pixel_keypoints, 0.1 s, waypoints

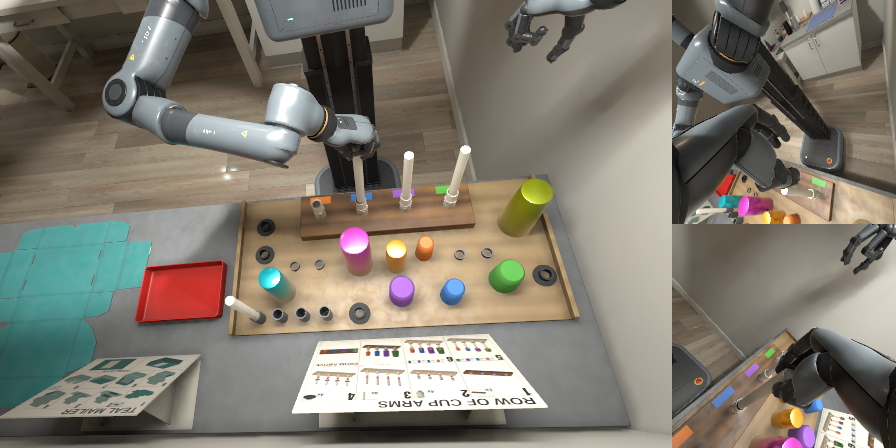R 45 -156 780, 14 43 89, 95 -30 -1, 12, tips 17 31 123, 25 60 124, 6 60 124, -14 43 56. L 354 -311 628, 14 44 89, 70 59 -40, 42, tips 17 -17 124, 26 -76 125, 6 -76 125, -13 -41 67. Base. Camera 948, -14 -43 -89

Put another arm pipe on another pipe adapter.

R514338505515396504524392504t502520493i499491497m500489495r500500500 L729135500717247498682224502t500500500i500499500m500500500r500500500
